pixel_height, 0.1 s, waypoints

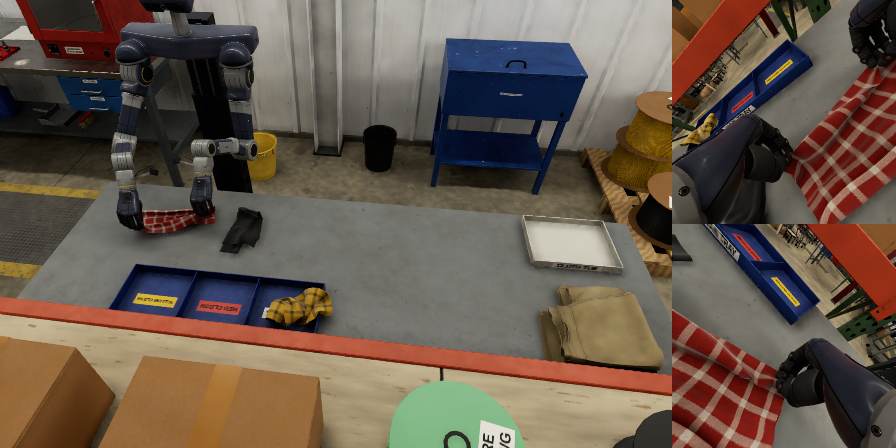R -744 1136 1171, 0 100 0, 16 0 -99, 0, tips 15 44 122, 21 57 125, 4 56 124, -13 52 122, -28 55 109. L -520 1116 1215, 0 100 -1, 10 1 100, 0, tips 17 -46 121, 21 -58 126, 4 -54 124, -12 -50 121, -28 -52 109. Base. Camera 1183, -1 70 71, 100 2 0

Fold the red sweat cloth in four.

R140223047500500500500t501509496i500492498m500498499r500501500l500500500 L202211067t505468480i498525489m500510495r500499500l500500500 B500500500
